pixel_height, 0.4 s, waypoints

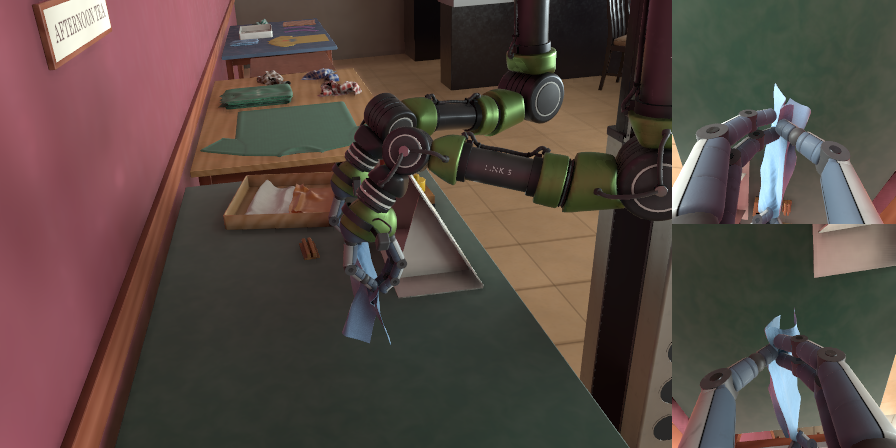R 7 541 1094, 1 100 0, 100 -1 7, 0, tips 0 -14 144, 12 -2 144, -12 -3 145. L 23 540 908, 1 100 0, -99 1 -16, 0, tips 0 0 143, 12 -16 144, -12 -10 146. Base. Camera 743, -3 42 90, 100 7 0

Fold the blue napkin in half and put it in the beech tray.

R358234202500500500500t500514494i500491495m500489494 L372282203500501500500t500486492i500504499m500517493 B572460500
